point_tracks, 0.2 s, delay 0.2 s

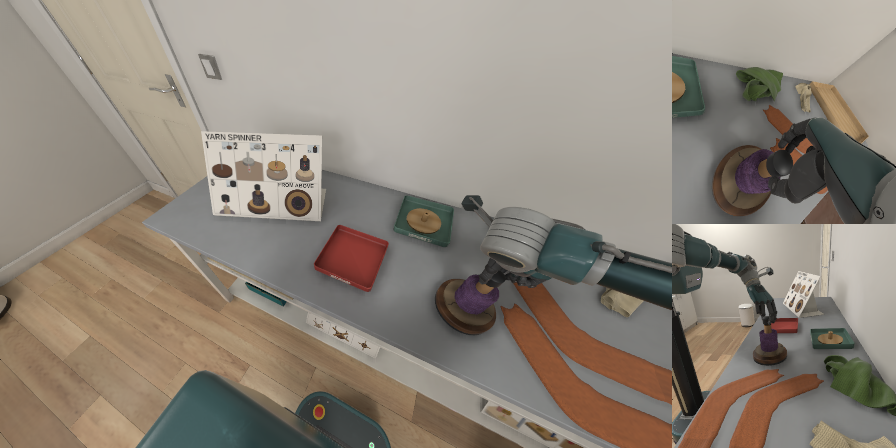R 356 116 499, 0 66 75, 96 -22 19, 44, tips 15 17 124, 23 76 125, 6 76 125, -10 40 66, -21 39 59. Base. Camera 628, 0 -67 -75
0: (529.9, 242.9, 0.409)
1: (482.8, 278.6, 0.493)
2: (506.5, 271.2, 0.505)
3: (0.015, 0.017, 0.124)
4: (0.023, 0.076, 0.125)
5: (0.006, 0.076, 0.125)
6: (-0.010, 0.040, 0.066)
7: (-0.021, 0.039, 0.059)
base: (0.000, 0.000, 0.000)

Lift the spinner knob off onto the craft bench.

0: (530.1, 243.3, 0.409)
1: (482.9, 278.9, 0.493)
2: (507.0, 272.3, 0.504)
3: (0.014, 0.018, 0.124)
6: (-0.010, 0.040, 0.065)
